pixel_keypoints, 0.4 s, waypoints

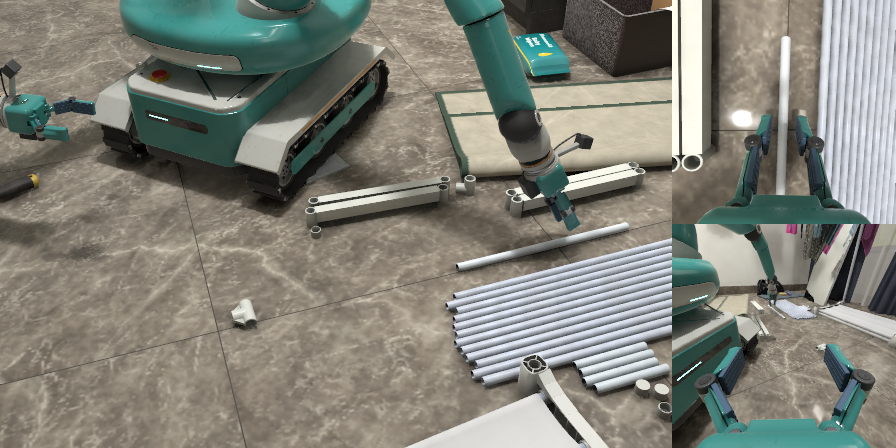R -474 -191 1424, 98 15 -14, -20 56 -81, 96. L 437 -13 1455, 50 70 51, 27 43 -86, 30. Camera 984, -5 -78 -63

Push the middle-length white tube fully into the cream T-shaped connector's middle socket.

R188334500 L714440515744516514730499514
